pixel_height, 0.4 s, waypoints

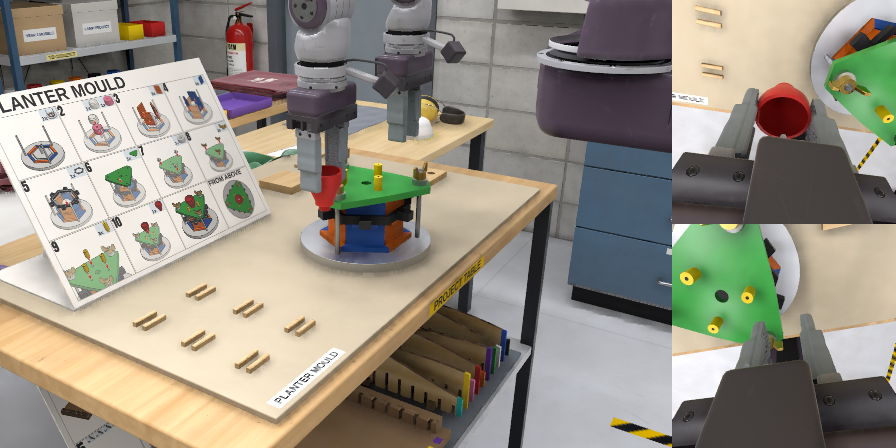R 108 281 1081, 1 100 0, 54 -1 84, 32. L -17 296 897, 1 100 1, 55 -1 84, 49. Base. Camera 467, 0 38 93, 100 0 0

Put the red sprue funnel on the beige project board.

R379135181500500501500 L314242085499499500490 B500500500
